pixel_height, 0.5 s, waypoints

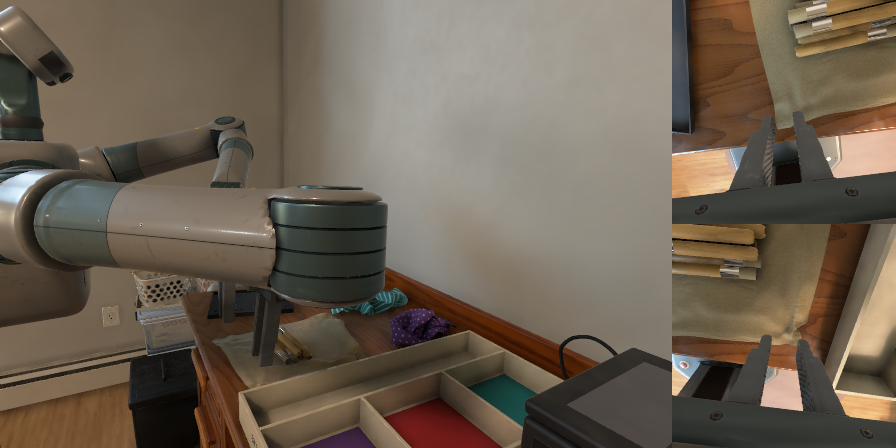R -126 359 643, -12 99 -8, 49 -1 -87, 30. L -237 358 810, -2 100 -2, 49 0 -87, 22. Base. Camera 423, 0 18 98, 100 -2 0

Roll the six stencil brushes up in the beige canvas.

R260354062500500500500 L223316061500501501500
